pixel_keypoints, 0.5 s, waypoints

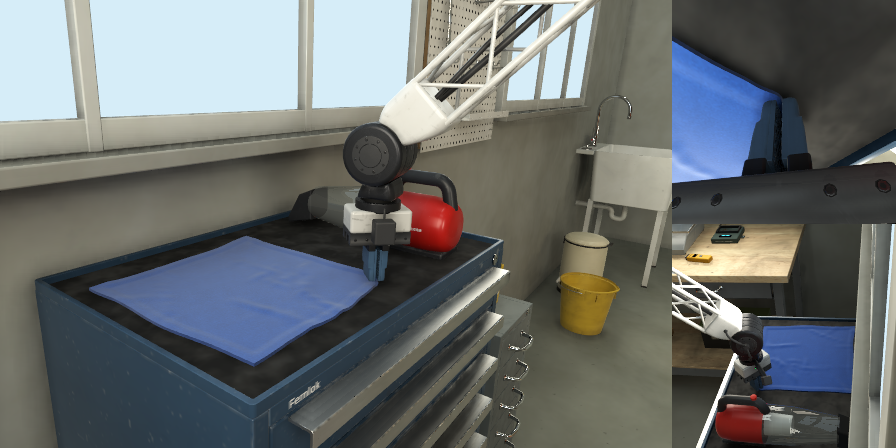R 60 73 799, -4 96 28, 98 -2 20, 3. Camera 1267, 3 -96 -28

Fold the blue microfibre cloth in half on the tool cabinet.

R538454499529563499540562498
